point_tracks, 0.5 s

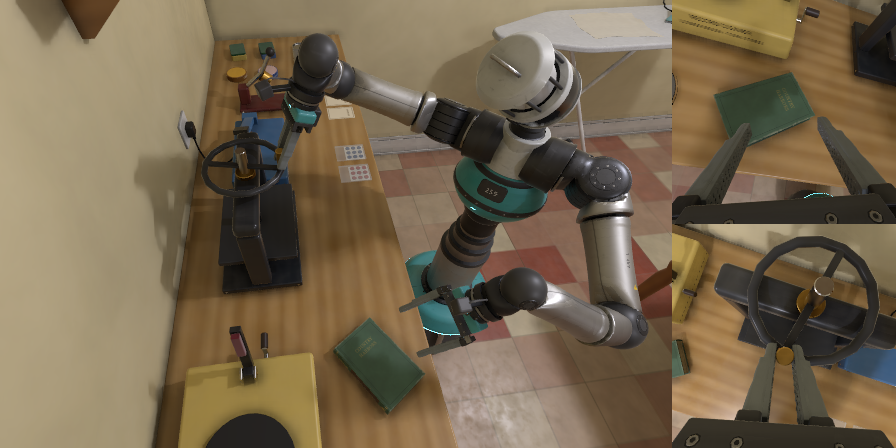R -117 -137 765, -38 67 64, -35 -75 57, 18. L 159 214 728, -66 47 58, -33 -88 34, 80. Camera 1635, 1 -61 -79
0: (297.6, 109.4, 0.688)
1: (282.1, 164.2, 0.754)
2: (277.5, 152.9, 0.775)
10: (465.3, 309.1, 0.658)
11: (403.8, 305.1, 0.745)
12: (423.7, 353.7, 0.710)

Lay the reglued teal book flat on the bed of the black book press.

0: (295.0, 109.3, 0.689)
1: (279.0, 163.1, 0.757)
2: (274.9, 152.6, 0.776)
10: (426.5, 307.9, 0.668)
11: (377.5, 321.8, 0.757)
12: (409.3, 362.5, 0.714)
